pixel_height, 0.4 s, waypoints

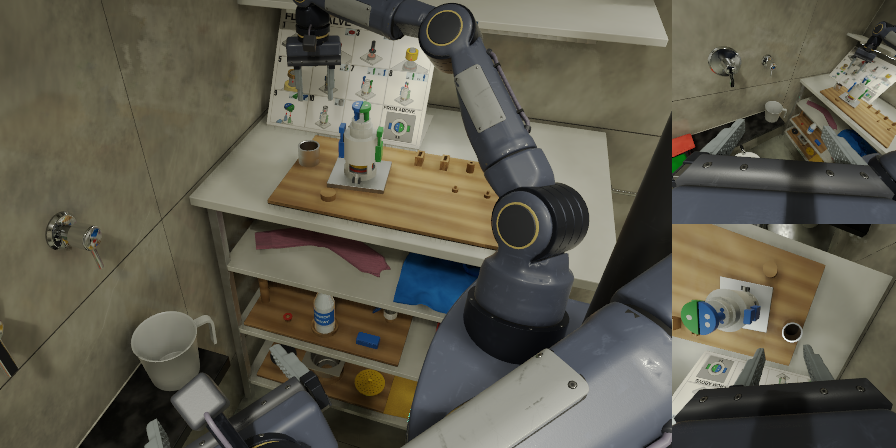R -51 515 1088, 0 100 -1, -100 0 -5, 54. L -104 412 270, -42 44 80, 83 -17 53, 110. Base. Camera 707, -1 63 78, 100 1 0

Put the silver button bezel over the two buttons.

R307137076500463500518 L222395294500500500500 B500500500
